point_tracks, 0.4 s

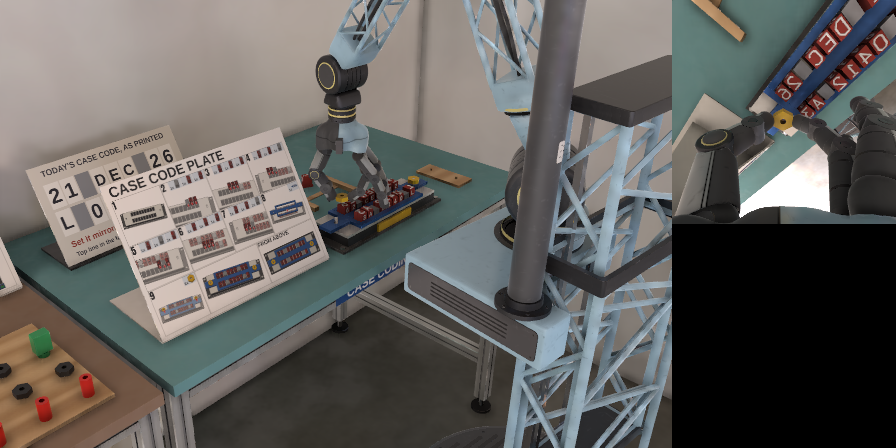R 15 -71 1646, 1 87 48, 99 4 -10, 23, tips 0 -26 175, 30 95 176, 0 21 176, -30 95 176. Base. Camera 830, 0 -88 -48
0: (341.2, 141.6, 1.588)
1: (332.0, 191.0, 1.649)
2: (351.1, 191.8, 1.644)
3: (0.000, -0.026, 0.175)
4: (0.030, 0.095, 0.176)
5: (0.000, 0.021, 0.176)
6: (-0.030, 0.095, 0.176)
base: (0.000, 0.000, 0.000)

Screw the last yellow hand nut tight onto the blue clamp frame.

0: (333.8, 154.8, 1.577)
1: (327.6, 204.3, 1.636)
2: (340.3, 204.9, 1.633)
3: (0.000, -0.012, 0.170)
4: (0.030, 0.095, 0.177)
5: (0.000, 0.001, 0.169)
